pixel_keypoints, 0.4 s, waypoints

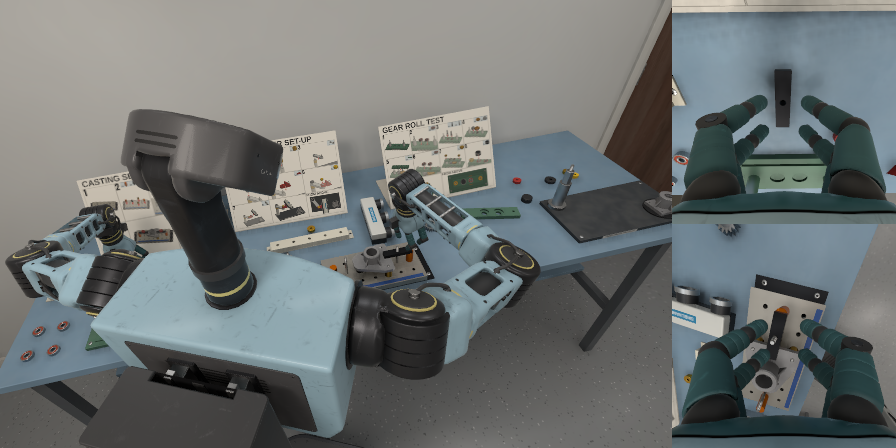R 209 39 1044, 18 58 80, 43 68 -59, 32, tips 19 -24 131, 19 24 131, -19 24 131, -19 -24 131. L -643 143 1164, 9 73 67, 98 -19 8, 34, tips 19 25 131, 19 -25 131, -19 -25 131, -19 25 131. Base. Camera 1740, -9 -74 -67

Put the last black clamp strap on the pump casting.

R598488414592508428607518439i500500500m500501500r500500500 L282527503310564503290569502t500500500i500500500m500500500r500499500 B500500500
